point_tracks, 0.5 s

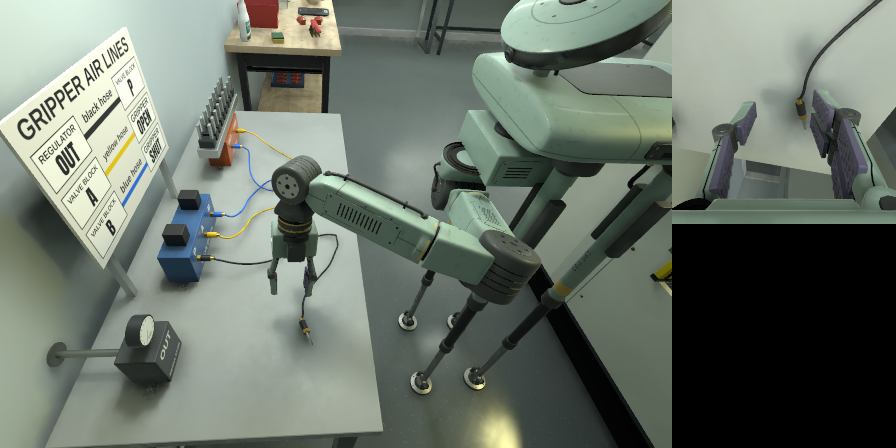R -95 129 697, -12 84 53, 97 -2 25, 58. Base. Camera 1536, 6 -70 -71
0: (292.9, 237.8, 0.633)
1: (271.4, 285.2, 0.687)
2: (308.3, 282.7, 0.706)
base: (0.000, 0.000, 0.000)

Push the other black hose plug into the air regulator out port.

0: (290.7, 249.9, 0.639)
1: (279.5, 300.2, 0.692)
2: (314.3, 288.8, 0.716)
